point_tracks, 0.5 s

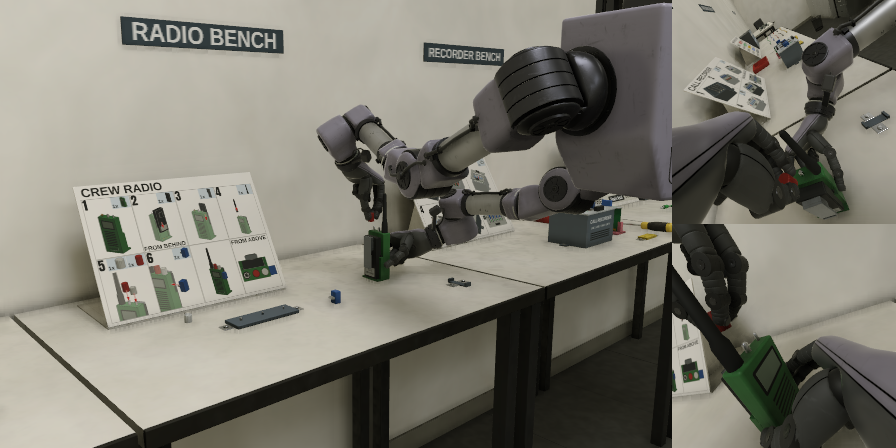R 108 91 1568, -70 59 -40, -59 -16 79, 54, tips 15 13 124, 24 82 125, 5 82 125, -12 43 55, -28 40 51. L 88 -24 1539, 5 99 15, -66 14 -74, 7, tips 15 -34 124, 21 -55 125, 5 -56 124, -12 -43 56, -28 -40 51. Base. Camera 1229, -1 -98 -19
0: (409.7, 230.8, 1.616)
1: (388.1, 262.7, 1.539)
2: (369.0, 256.6, 1.597)
3: (0.015, 0.013, 0.124)
4: (0.024, 0.082, 0.125)
5: (0.005, 0.082, 0.125)
6: (-0.012, 0.043, 0.055)
7: (-0.028, 0.040, 0.051)
10: (368.9, 164.0, 1.521)
11: (367.4, 213.8, 1.529)
12: (374.1, 212.3, 1.549)
13: (0.015, -0.034, 0.124)
14: (0.021, -0.055, 0.125)
15: (0.005, -0.056, 0.124)
16: (-0.012, -0.043, 0.056)
17: (-0.028, -0.040, 0.051)
base: (0.000, 0.000, 0.000)

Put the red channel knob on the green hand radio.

0: (409.8, 231.2, 1.616)
1: (386.3, 262.5, 1.544)
2: (371.0, 257.6, 1.591)
3: (0.018, 0.047, 0.116)
4: (0.026, 0.067, 0.123)
5: (0.003, 0.063, 0.120)
10: (377.0, 166.8, 1.529)
11: (376.4, 216.1, 1.538)
12: (381.5, 215.1, 1.553)
13: (0.016, -0.045, 0.121)
14: (0.021, -0.049, 0.123)
15: (0.005, -0.051, 0.122)
